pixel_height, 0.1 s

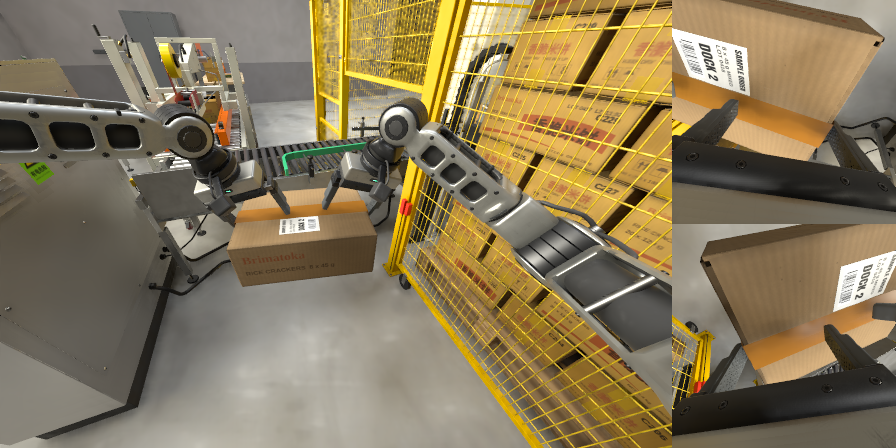R 28 277 418, -36 90 24, -92 -31 -22, 97. L -165 283 393, 22 92 33, -96 26 -6, 110. Base. Head -8 38. Camera 458, 0 62 79, 100 0 0

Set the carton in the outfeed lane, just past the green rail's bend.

R344205184500498503498 L262213179501502497500 B512500500
